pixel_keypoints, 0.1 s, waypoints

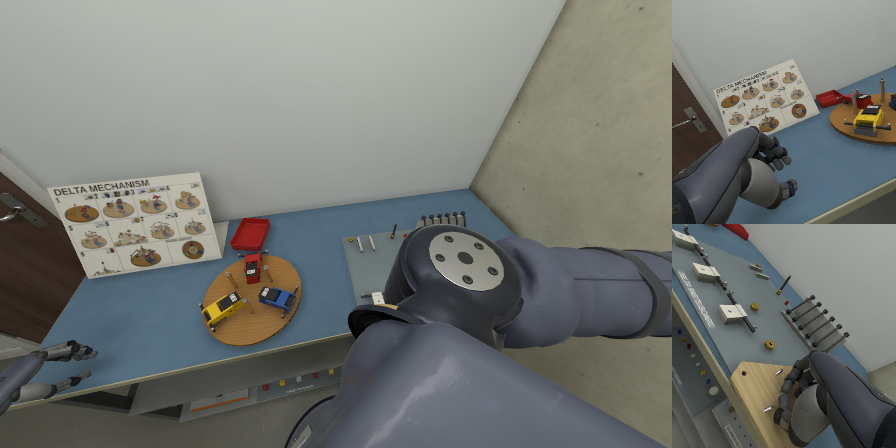R 513 191 719, -5 64 76, -57 -64 51, 0, tips 18 37 106, 19 53 108, 7 44 66, -10 41 59, -20 38 54. L -545 306 486, 27 34 90, 19 90 -40, 20, tips 15 -30 124, 21 -64 126, 4 -64 125, -12 -65 122, -27 -67 110. Base. Head -55 46. Camera 662, 0 -70 -72

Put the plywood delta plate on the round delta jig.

R676547456654582459649575460t500502499i501497499m500500501r500500500l500499500 L159733497247722500251696495t500500500i500500500m500501500r500498500l500499500 B500500500 E502500
